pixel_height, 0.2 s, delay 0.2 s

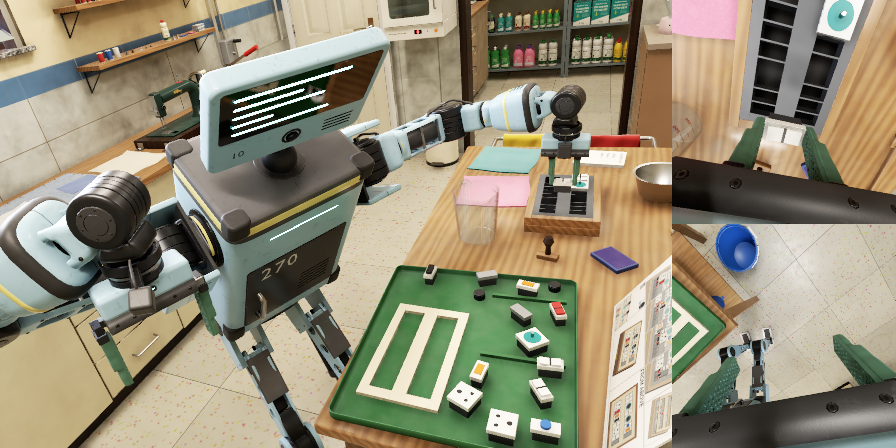R -289 420 495, 0 100 0, -78 0 -62, 110. L 503 624 1207, -1 100 -1, 91 0 -41, 44. Base. Camera 757, -8 48 88, 99 16 0

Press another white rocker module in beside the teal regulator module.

R169348337 L577171119501500499490 B500500500
